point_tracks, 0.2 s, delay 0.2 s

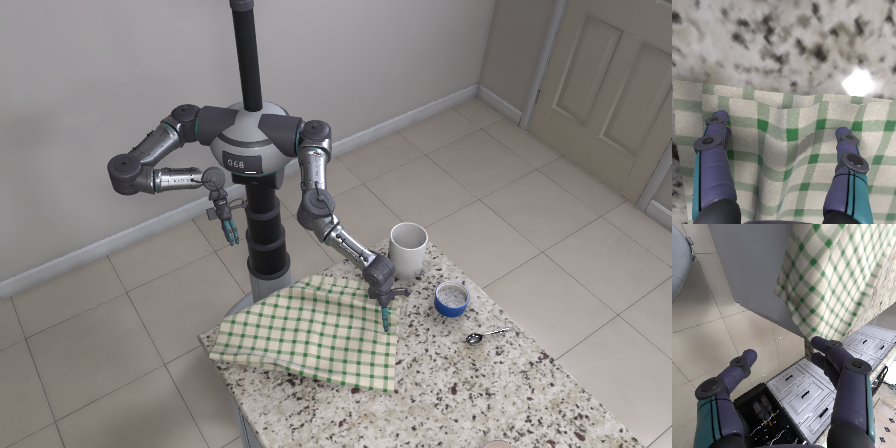R -284 43 1570, 23 95 22, 43 10 -90, 44, tips 0 -28 96, 8 27 97, -8 27 97. L 137 232 1519, 20 68 70, -17 73 -66, 83, tips 0 50 96, 8 -50 97, -8 -49 97. Camera 2186, 1 -69 -73
0: (218.1, 196.3, 1.544)
1: (227.2, 237.3, 1.598)
2: (233.4, 240.3, 1.541)
3: (0.000, -0.028, 0.096)
4: (0.008, 0.027, 0.097)
5: (-0.008, 0.027, 0.097)
10: (380.7, 283.6, 1.434)
11: (385.0, 328.2, 1.485)
12: (389.3, 295.4, 1.553)
13: (0.000, 0.050, 0.096)
14: (0.008, -0.050, 0.097)
15: (-0.008, -0.049, 0.097)

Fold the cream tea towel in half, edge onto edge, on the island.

0: (218.2, 196.5, 1.543)
1: (227.2, 237.4, 1.598)
2: (233.5, 240.4, 1.540)
3: (0.000, -0.029, 0.096)
10: (380.8, 284.4, 1.435)
11: (385.0, 328.7, 1.486)
12: (389.3, 295.7, 1.554)
13: (0.000, 0.047, 0.097)
